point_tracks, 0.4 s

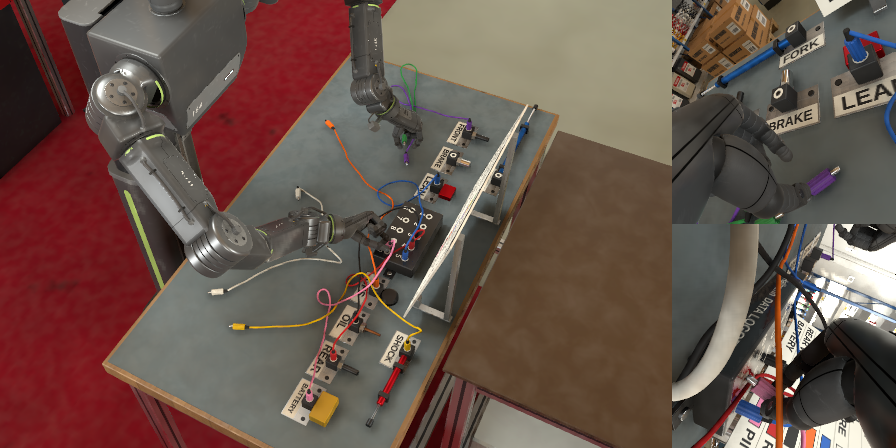R 113 43 1649, 83 55 5, 43 -71 55, 2, tips 13 28 106, 13 48 106, 5 37 55, -8 35 50, -18 35 45. L 181 -199 1856, 3 62 78, -100 2 2, 13, tips 13 -22 105, 13 -57 105, 5 -37 62, -9 -34 55, -17 -33 50. Base. Camera 1381, -3 -63 -78
0: (340.6, 212.6, 1.643)
1: (383.3, 245.6, 1.643)
2: (387.2, 238.5, 1.655)
3: (0.013, 0.028, 0.106)
4: (0.013, 0.048, 0.106)
5: (0.005, 0.037, 0.055)
6: (-0.008, 0.035, 0.050)
7: (-0.018, 0.035, 0.045)
10: (409.0, 108.9, 1.762)
11: (400.2, 144.4, 1.857)
12: (413.1, 144.1, 1.856)
13: (0.013, -0.022, 0.105)
14: (0.013, -0.057, 0.105)
15: (0.005, -0.037, 0.062)
16: (-0.009, -0.034, 0.055)
17: (-0.017, -0.033, 0.050)
base: (0.000, 0.000, 0.000)

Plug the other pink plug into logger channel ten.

0: (338.3, 212.2, 1.644)
1: (381.2, 244.9, 1.645)
2: (384.7, 238.4, 1.656)
3: (0.014, 0.040, 0.103)
4: (0.015, 0.037, 0.103)
6: (-0.009, 0.034, 0.050)
10: (409.0, 108.9, 1.762)
11: (400.2, 144.4, 1.856)
12: (413.1, 144.1, 1.856)
13: (0.013, -0.021, 0.104)
14: (0.012, -0.057, 0.105)
17: (-0.018, -0.033, 0.049)
